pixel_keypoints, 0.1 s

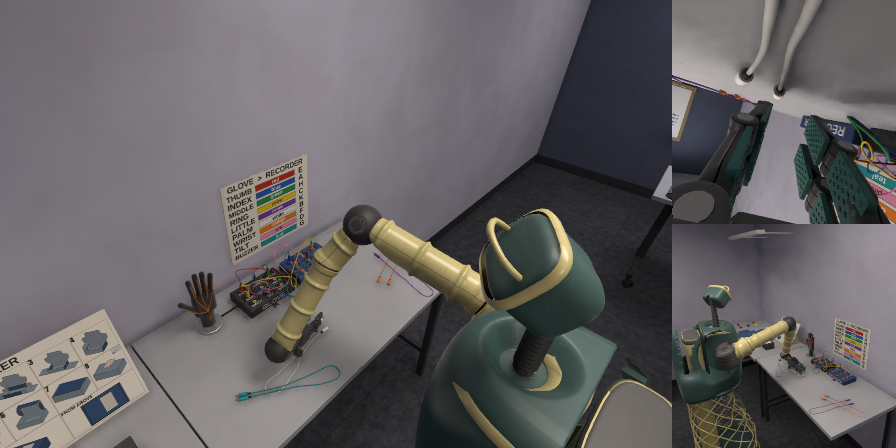R -84 344 1423, 42 -21 88, -89 -27 36, 34. Base. Camera 1152, 3 -82 -58

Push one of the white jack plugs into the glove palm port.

R462663506485643505472636505 B500500500
